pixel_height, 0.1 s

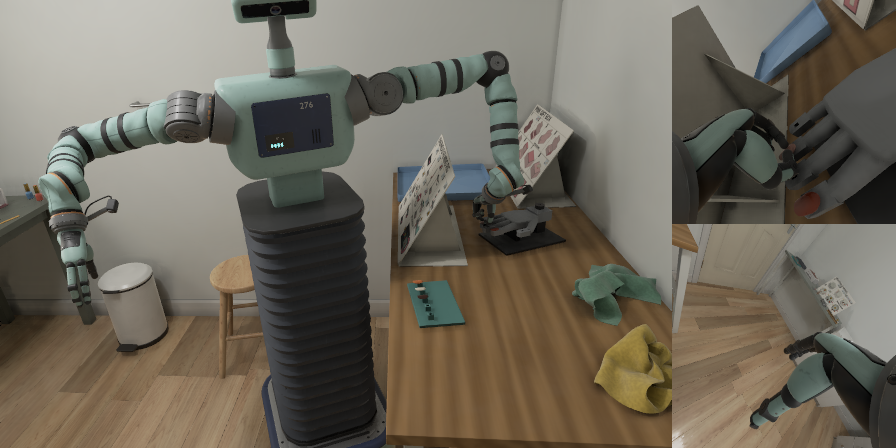R -524 453 767, 0 100 0, 27 0 -96, 81, tips 13 -10 103, 18 89 104, 3 90 105. L 384 612 1235, 0 100 0, 39 0 -92, 0, tips 15 -29 90, 16 -45 91, 6 -37 54. Base. Camera 676, -4 42 91, 100 8 0

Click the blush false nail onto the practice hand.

R089286222t500500500i500500500m500500500 L482224061500500500502t500502500i500498500 B500500500
